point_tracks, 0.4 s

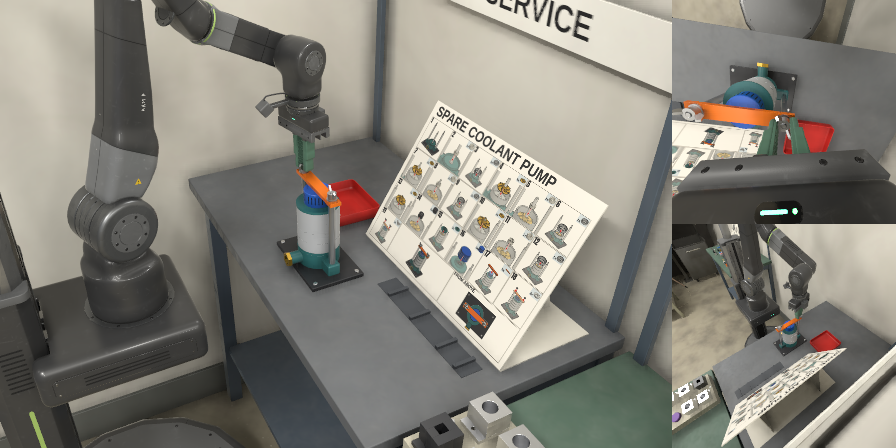R -65 -127 1395, 0 83 55, -64 -42 64, 16. Base. Camera 873, 0 -83 -55
0: (301.9, 108.2, 1.329)
1: (308.9, 164.9, 1.384)
2: (298.3, 158.6, 1.407)
base: (0.000, 0.000, 0.000)

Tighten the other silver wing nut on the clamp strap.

0: (301.5, 108.2, 1.328)
1: (301.8, 164.1, 1.386)
2: (304.2, 159.7, 1.402)
